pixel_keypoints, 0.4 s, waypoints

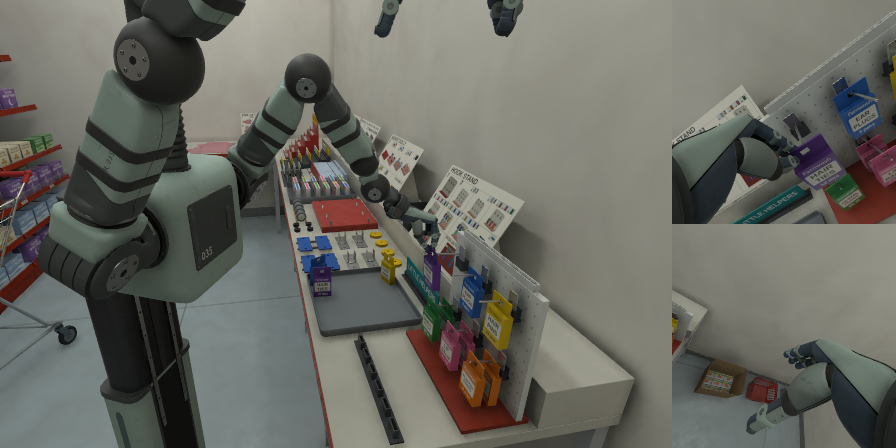R 90 -171 334, 0 93 38, 96 10 -26, 81, tips 13 -10 103, 18 89 104, 3 89 105, -11 90 102. L 230 58 963, 25 95 18, -94 28 -20, 0, tips 13 -33 104, 20 -43 106, 5 -45 105, -8 -35 49. Base. Camera 1523, 0 -93 -38

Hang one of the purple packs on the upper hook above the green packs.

R621069501546203500666198500 L596465510604536509611532509t501493498i499503499m500502499r500500500 B500500500
